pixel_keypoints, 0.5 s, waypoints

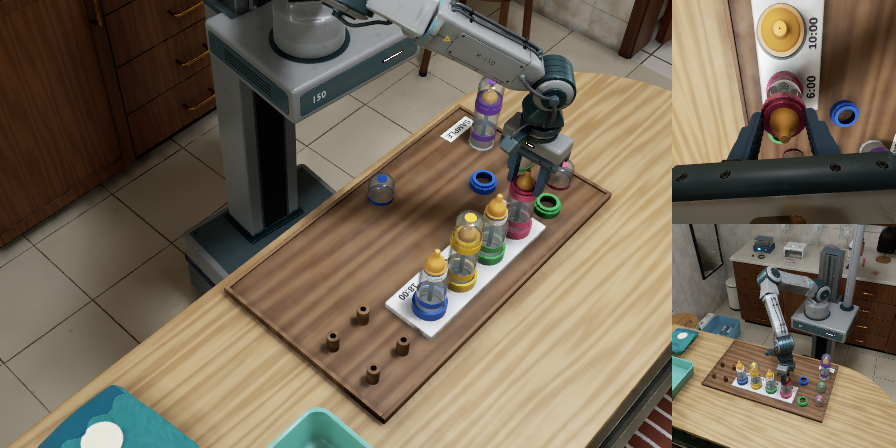R 336 -75 1537, -2 66 75, -76 -50 42, 44. Base. Camera 1260, 1 -65 -76

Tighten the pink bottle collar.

R701360500706450498670419501 B500500500
